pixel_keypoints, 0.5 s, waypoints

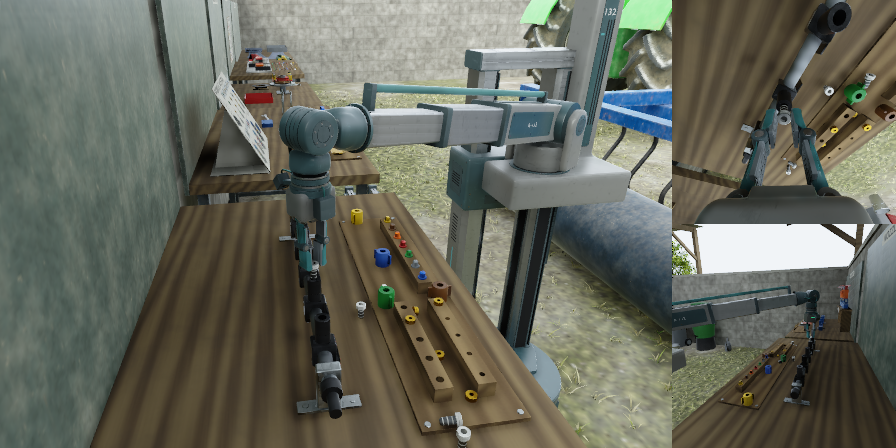R -41 61 836, 1 91 41, 77 -27 58, 18. Camera 568, -1 -91 -41

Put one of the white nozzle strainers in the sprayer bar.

R474467507469565509483556505
